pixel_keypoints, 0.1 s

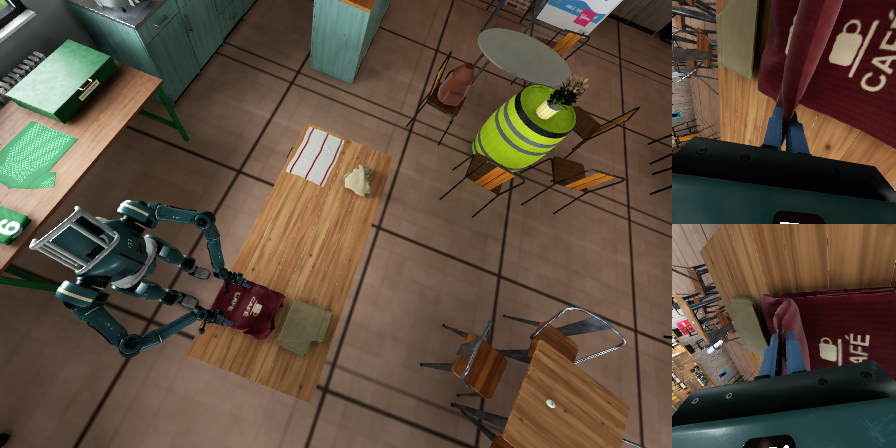R -604 564 1599, 49 50 72, -81 -5 59, 8. L -528 372 1681, 49 50 72, -81 -6 59, 7. Base. Camera 2724, 15 -34 -93

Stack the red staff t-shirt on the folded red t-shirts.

R376636503393645506393645500 L396580503410590499411590505
